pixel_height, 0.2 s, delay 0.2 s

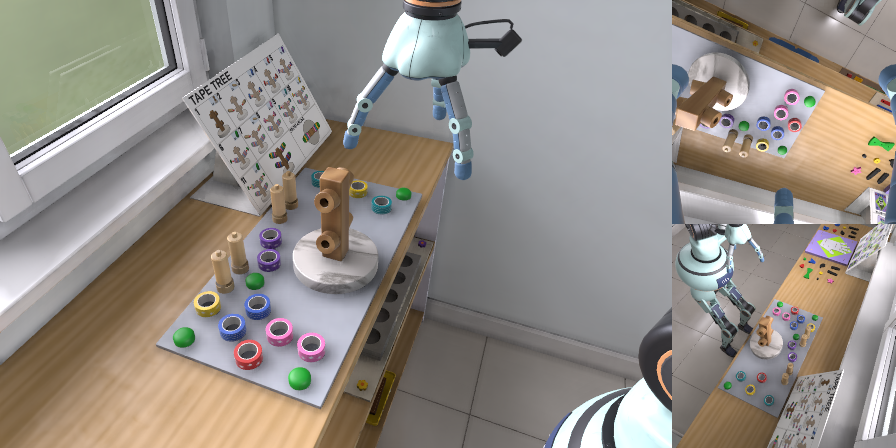R 98 308 546, 0 100 0, -48 0 -88, 142, tips 0 -82 147, 71 41 147, -71 41 147. Base. Camera 708, 0 63 78, 100 1 0

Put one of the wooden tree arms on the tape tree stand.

R417136400 B512435512
